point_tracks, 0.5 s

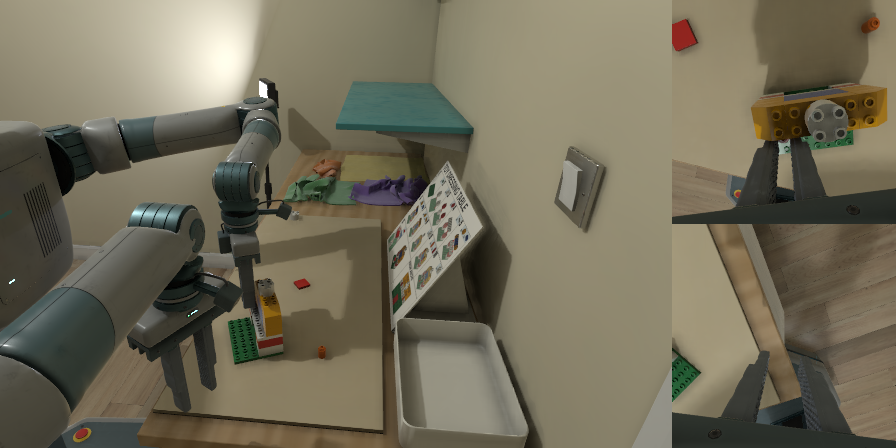R -205 243 606, -2 90 44, -55 36 -75, 36. L -183 156 866, -1 90 43, 33 41 -85, 14. Base. Camera 1384, 2 -90 -44
0: (182.8, 324.2, 0.554)
1: (209.5, 377.2, 0.627)
2: (178.7, 402.3, 0.586)
10: (242.4, 247.2, 0.814)
11: (248.5, 302.3, 0.852)
12: (246.1, 293.0, 0.881)
base: (0.000, 0.000, 0.000)

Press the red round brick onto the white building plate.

0: (183.2, 324.2, 0.554)
1: (209.9, 377.1, 0.628)
2: (179.0, 402.2, 0.586)
10: (244.9, 247.8, 0.820)
11: (250.2, 300.5, 0.863)
12: (248.7, 295.0, 0.881)
base: (0.000, 0.000, 0.001)
